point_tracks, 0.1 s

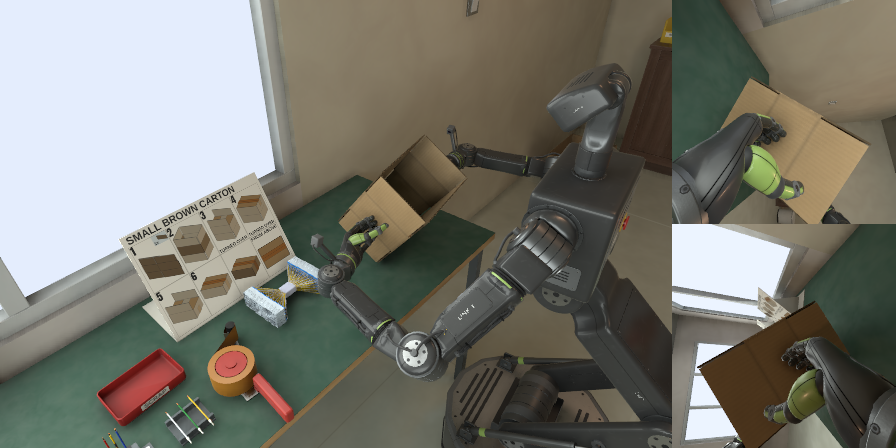R 299 -164 1476, -24 28 -93, -90 30 32, 73, tips 15 3 124, 21 92 126, 4 90 125, -12 91 121, -27 90 109. L 111 0 1279, 82 -56 13, 28 18 -94, 73, tips 15 -3 125, 22 -91 125, 4 -91 125, -13 -94 121, -28 -92 108. Base. Camera 942, -6 -81 -58
0: (433.2, 163.8, 1.588)
1: (446.2, 165.1, 1.461)
2: (417.2, 175.2, 1.491)
3: (0.015, 0.003, 0.124)
4: (0.021, 0.092, 0.126)
5: (0.004, 0.090, 0.125)
6: (-0.012, 0.091, 0.121)
7: (-0.027, 0.090, 0.109)
10: (339.8, 248.1, 1.263)
11: (382.7, 226.1, 1.235)
12: (370.2, 219.8, 1.323)
13: (0.015, -0.003, 0.125)
14: (0.022, -0.091, 0.125)
15: (0.004, -0.091, 0.125)
16: (-0.013, -0.094, 0.121)
17: (-0.028, -0.092, 0.108)
base: (0.000, 0.000, 0.000)

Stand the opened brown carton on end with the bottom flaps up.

0: (432.5, 166.8, 1.582)
1: (444.8, 162.2, 1.452)
2: (415.7, 177.9, 1.484)
4: (0.022, 0.100, 0.124)
5: (0.004, 0.095, 0.126)
6: (-0.012, 0.092, 0.122)
7: (-0.027, 0.093, 0.108)
10: (343.1, 248.2, 1.269)
11: (382.6, 221.3, 1.233)
12: (372.6, 218.7, 1.329)
14: (0.022, -0.095, 0.125)
15: (0.004, -0.097, 0.125)
16: (-0.012, -0.099, 0.120)
17: (-0.028, -0.093, 0.108)
